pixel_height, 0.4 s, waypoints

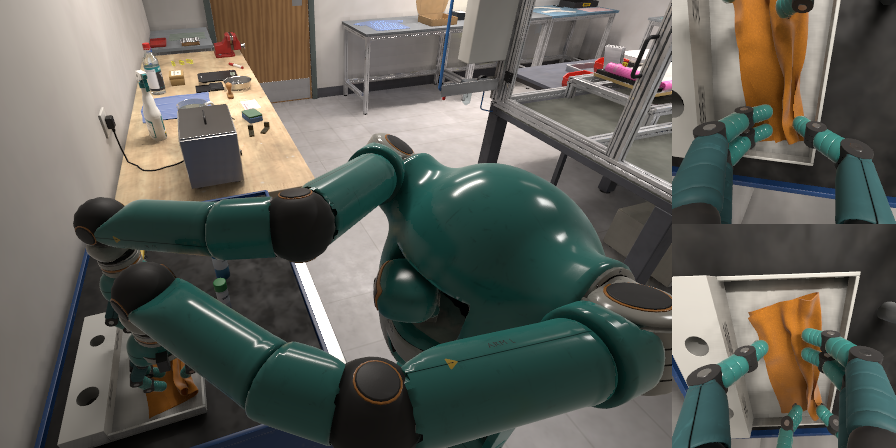R -339 576 470, 2 100 1, 94 -2 34, 35, tips 0 -25 145, 12 27 146, -12 26 146. L -268 578 372, -15 98 15, 93 9 36, 21, tips 0 18 144, 12 -20 146, -12 -20 146. Base. Camera 619, -1 60 80, 100 1 0

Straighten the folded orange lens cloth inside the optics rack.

R152327037500500500499t500499501i500499500m500499500 L174377032501501499491t500493498i500507498m500506498 B500500500
